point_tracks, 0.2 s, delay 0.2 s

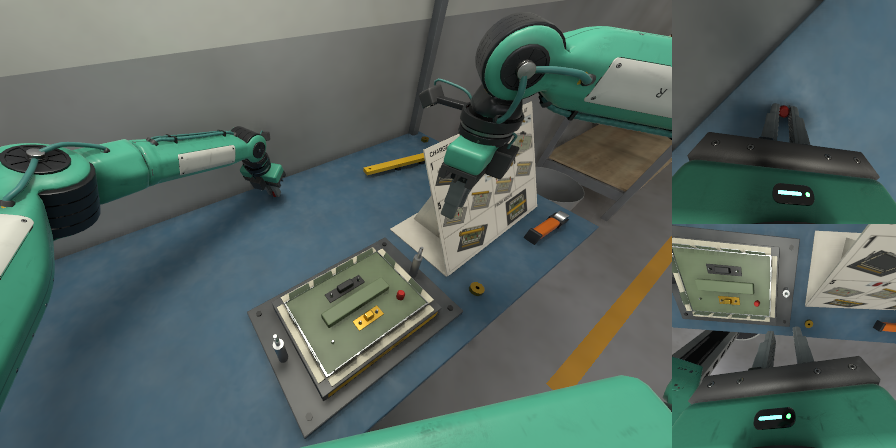R 192 -32 435, 0 70 71, 66 -53 53, 26. L -192 -101 832, 11 43 89, 95 23 -23, 15. Base. Head -10 45. Camera 1398, 0 -70 -71
0: (482.2, 133.8, 0.350)
1: (447.0, 210.6, 0.422)
2: (459.3, 196.5, 0.447)
10: (258.9, 166.4, 0.725)
11: (278.1, 191.6, 0.828)
12: (268.1, 189.4, 0.836)
base: (0.000, 0.000, 0.000)
head: (-0.176, 0.786)

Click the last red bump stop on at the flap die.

0: (482.3, 133.9, 0.349)
1: (447.1, 210.7, 0.422)
2: (459.4, 196.6, 0.447)
10: (260.3, 166.6, 0.666)
11: (280.1, 194.0, 0.768)
12: (274.5, 191.9, 0.775)
head: (-0.175, 0.786)
